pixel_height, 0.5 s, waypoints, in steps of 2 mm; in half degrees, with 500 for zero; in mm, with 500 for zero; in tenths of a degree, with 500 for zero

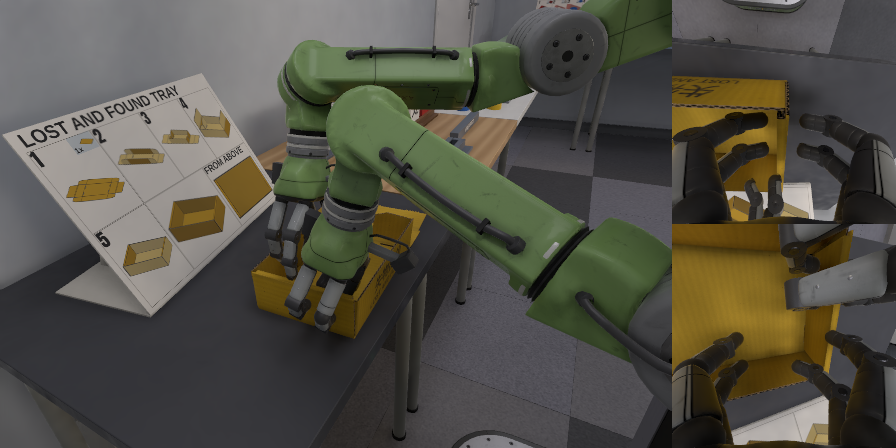R -69 347 520, -13 96 -26, -41 -29 -86, 91, tips 18 -53 147, 18 54 145, -18 16 143, -18 -53 147. L -33 369 434, -23 97 11, -43 0 -90, 30, tips 18 22 130, 18 -24 130, -18 -24 130, -18 22 130. Base. Camera 1169, -2 49 87, 100 5 0

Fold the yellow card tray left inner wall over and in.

R299251417508500495482i500488502m500536504r500500500 L322306399500500500563t501534516i500465517m500465516r500538517 B500500500
